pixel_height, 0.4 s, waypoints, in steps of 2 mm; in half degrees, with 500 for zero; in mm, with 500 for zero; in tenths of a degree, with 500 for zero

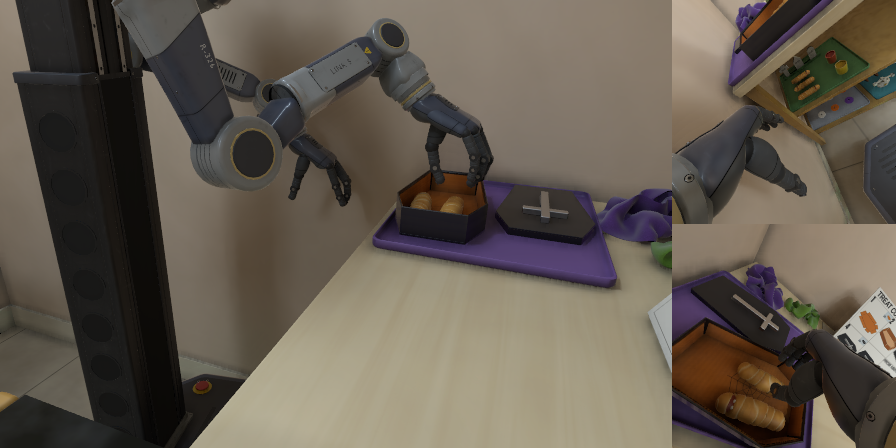R 201 216 748, 10 99 -4, 93 -10 -36, 36, tips 15 21 124, 21 72 125, 4 72 125, -12 73 122, -27 75 109. L -35 340 989, 0 100 0, -96 0 27, 96, tips 15 12 123, 21 -106 124, 4 -106 125, -13 -107 122, -28 -104 102. Base. Camera 1102, 1 38 93, 100 -2 0

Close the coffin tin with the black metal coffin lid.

R456172445500499499501t500500500i500500500m500499500r500499500l500500500 L317197381499499499500 B500500500
